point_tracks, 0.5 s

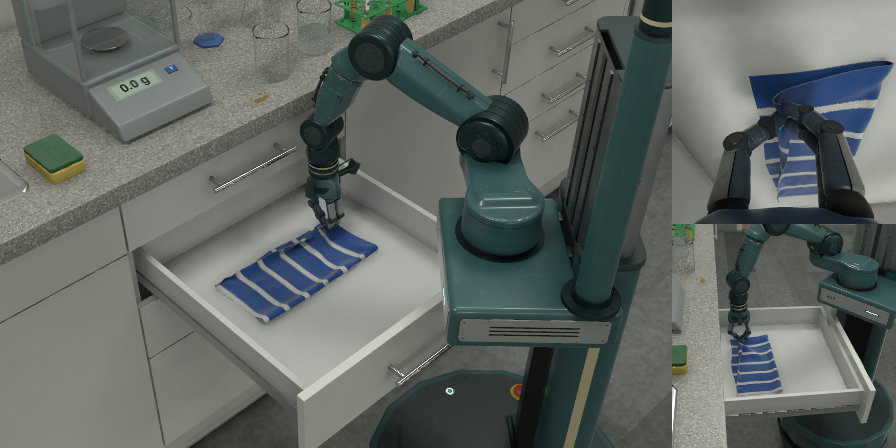R -21 -3 1890, 2 78 62, 68 44 -58, 0, tips 0 -5 120, 10 5 122, -10 6 122. Camera 1853, 0 -77 -64
0: (322.6, 173.1, 1.815)
1: (321.2, 219.3, 1.896)
2: (327.8, 223.6, 1.884)
3: (0.000, -0.005, 0.120)
4: (0.010, 0.005, 0.122)
5: (-0.010, 0.006, 0.122)

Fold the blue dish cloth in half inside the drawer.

0: (322.1, 174.9, 1.828)
1: (319.1, 219.6, 1.911)
2: (328.6, 225.9, 1.895)
3: (0.000, -0.015, 0.122)
4: (0.010, 0.013, 0.123)
5: (-0.010, 0.014, 0.123)
